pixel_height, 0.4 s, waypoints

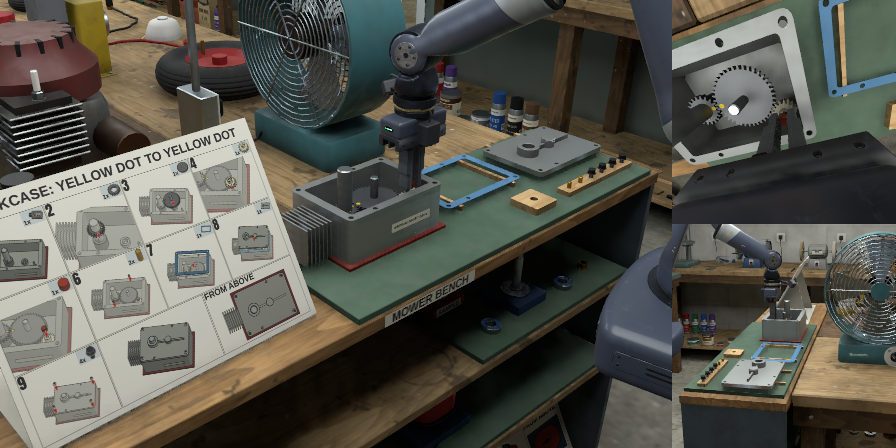R 124 552 1175, 0 100 1, 75 0 66, 12. Base. Camera 653, 0 48 88, 100 0 0

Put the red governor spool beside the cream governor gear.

R409180098500500500488 B500500500
